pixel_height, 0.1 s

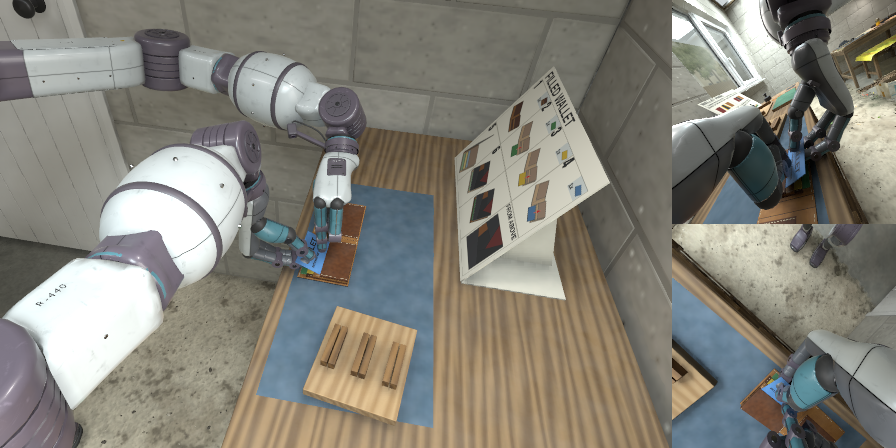R -29 601 566, 82 57 5, -57 82 8, 0, tips 22 50 153, 29 65 154, 7 68 154. L 10 594 596, -3 94 -34, -2 34 94, 0, tips 30 -54 100, 26 -60 154, 8 -54 94. Base. Camera 632, 4 67 74, 100 -5 0

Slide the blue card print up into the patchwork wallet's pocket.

R302255030t503508497i500495498m500496498 L323242036500500500500t500499500i500501500m500500500 B500500500
